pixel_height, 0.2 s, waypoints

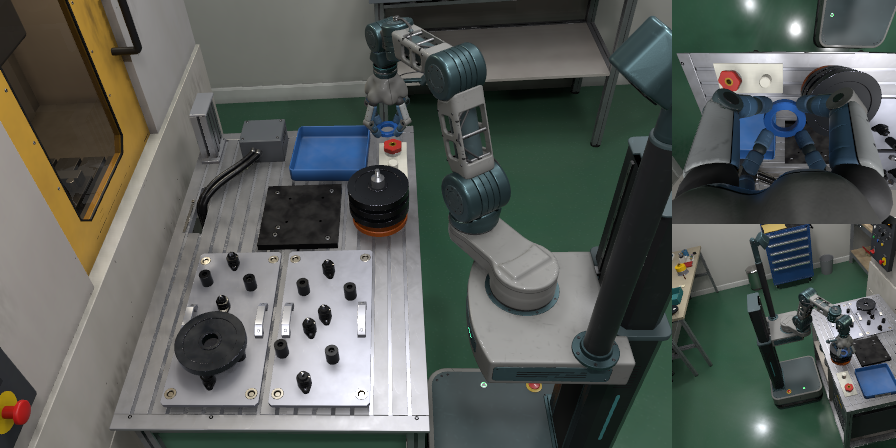R 45 993 1360, 0 100 0, -74 0 -67, 50, tips 0 -34 157, 35 0 156, 0 36 157, -34 0 157. Base. Camera 1203, -6 70 71, 100 9 0

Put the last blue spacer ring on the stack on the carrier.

R384131214499500500485t500511496i484500494m500482493r518500493 B500500500
